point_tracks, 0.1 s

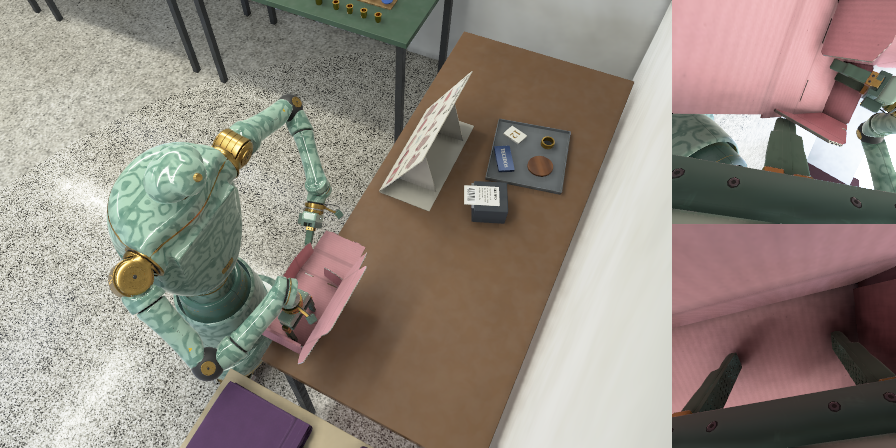R -103 308 1815, 20 57 80, -49 76 -42, 100. L -95 82 1944, -18 98 0, -19 -3 -98, 0. Base. Camera 1715, -7 -52 -85
0: (292.0, 304.2, 1.720)
1: (311.7, 305.9, 1.841)
2: (292.0, 338.2, 1.790)
10: (312.8, 212.2, 1.943)
11: (305.7, 247.7, 1.934)
12: (307.1, 247.6, 1.953)
base: (0.000, 0.000, 0.000)

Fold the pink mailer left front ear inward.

0: (292.3, 305.8, 1.727)
1: (311.8, 307.3, 1.849)
2: (292.1, 339.5, 1.798)
10: (323.6, 218.9, 1.916)
11: (314.7, 254.4, 1.918)
12: (316.4, 253.8, 1.938)
